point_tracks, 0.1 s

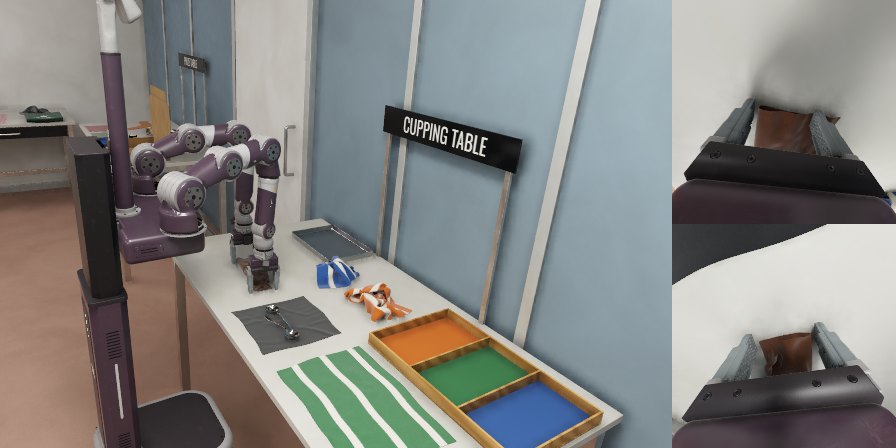R -258 224 1807, -6 93 36, -91 10 -40, 82. L -360 137 2012, -5 93 36, 90 -11 42, 78. Base. Camera 885, 6 -93 -36
0: (262.3, 255.5, 1.763)
1: (275.9, 284.2, 1.827)
2: (247.9, 288.4, 1.787)
10: (243.3, 229.6, 1.969)
11: (255.7, 256.1, 2.033)
12: (231.4, 259.6, 1.992)
base: (0.000, 0.000, 0.000)

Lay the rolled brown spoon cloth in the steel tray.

0: (262.2, 255.4, 1.766)
1: (274.6, 284.3, 1.827)
2: (249.1, 288.1, 1.791)
10: (243.0, 230.1, 1.969)
11: (254.3, 256.7, 2.031)
12: (232.2, 259.9, 1.994)
